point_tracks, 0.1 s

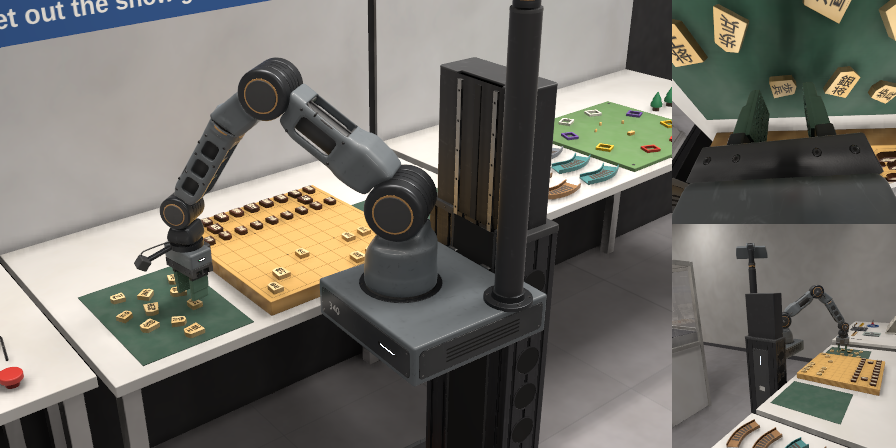R -304 137 1866, 4 90 43, -69 -29 66, 41. Base. Camera 968, -3 -90 -44
0: (185.1, 236.9, 1.814)
1: (199.9, 292.5, 1.846)
2: (183.1, 282.8, 1.886)
base: (0.000, 0.000, 0.000)

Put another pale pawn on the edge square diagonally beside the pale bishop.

0: (185.9, 237.1, 1.814)
1: (200.2, 292.8, 1.846)
2: (183.3, 283.0, 1.886)
